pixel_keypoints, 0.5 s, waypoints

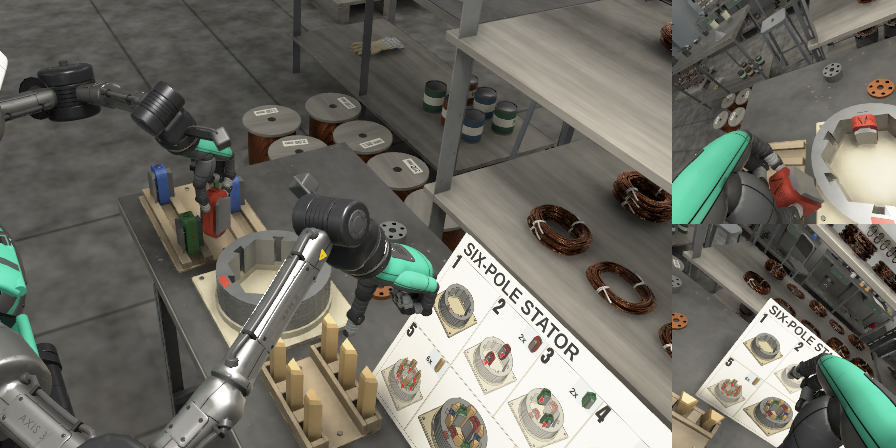R 70 114 939, -5 79 62, 88 -26 40, 72, tips 15 -12 123, 15 106 124, 6 44 75, -10 40 66, -21 39 59. L -205 -42 1252, -6 85 52, -51 42 -75, 20, tips 15 -23 124, 15 -71 125, 6 -45 63, -10 -42 56, -22 -41 51. Camera 1742, 4 -78 -62

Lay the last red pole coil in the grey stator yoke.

R563523499524648500582615499t500500500i500500500m500499500r500500500l501500500 L388393466398498471397487464t502476493i504524493m500500500r500500500l501500501
